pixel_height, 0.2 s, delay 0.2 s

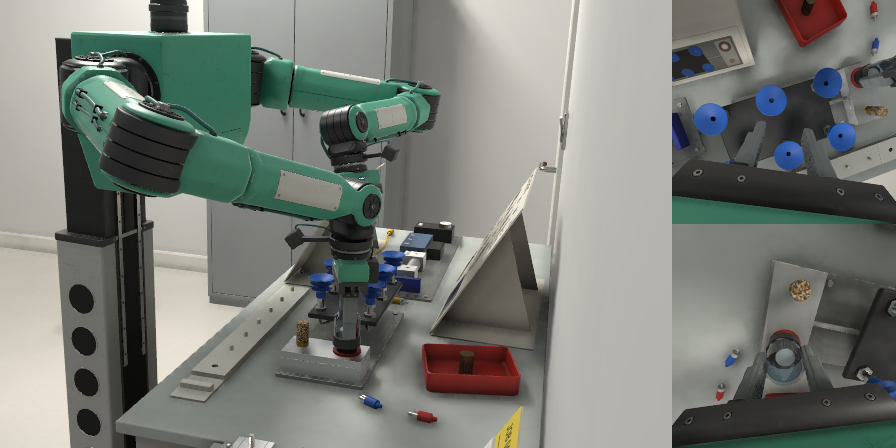R 32 483 1164, -1 100 0, -10 0 100, 42. L 58 391 1374, 19 95 -24, -69 -5 -72, 44. Base. Camera 575, 1 26 97, 100 -3 0

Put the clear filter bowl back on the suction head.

R346324093500500500490 L360235185 B500500500
